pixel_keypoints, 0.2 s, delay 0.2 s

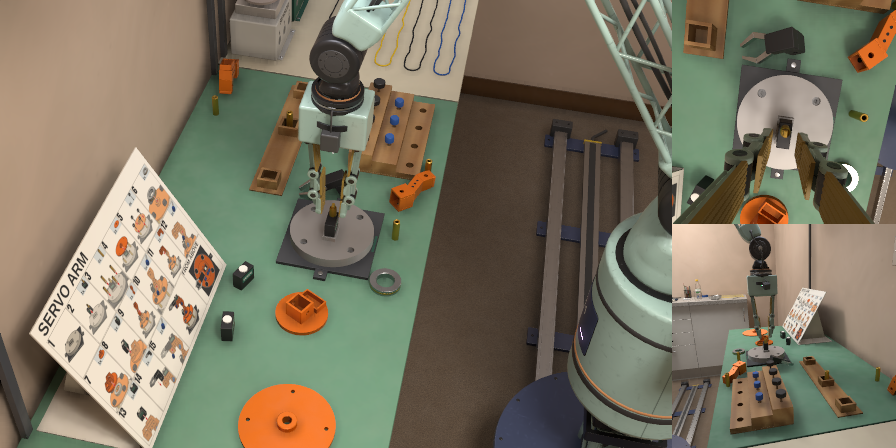R -7 -43 1779, -4 71 70, 98 17 -12, 32. Base. Camera 1339, 4 -71 -71

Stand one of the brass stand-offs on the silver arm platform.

R520378495502448495532456495
